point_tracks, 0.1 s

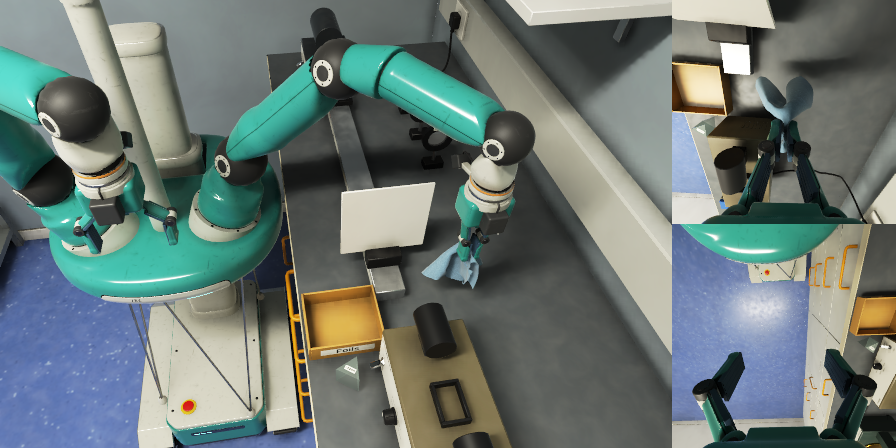R -293 29 721, -1 67 74, 99 -11 11, 96. L 223 44 825, -1 68 74, 98 -14 14, 6. Camera 823, 1 -67 -74
0: (108.0, 182.7, 0.633)
1: (94.3, 247.4, 0.715)
2: (175.9, 238.1, 0.728)
10: (484.9, 198.0, 0.737)
11: (475.0, 247.9, 0.827)
12: (460.6, 250.1, 0.823)

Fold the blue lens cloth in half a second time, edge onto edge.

0: (108.0, 182.7, 0.633)
1: (94.2, 247.4, 0.715)
2: (175.8, 238.2, 0.728)
10: (506.2, 193.2, 0.753)
11: (494.5, 242.6, 0.843)
12: (481.0, 244.7, 0.840)
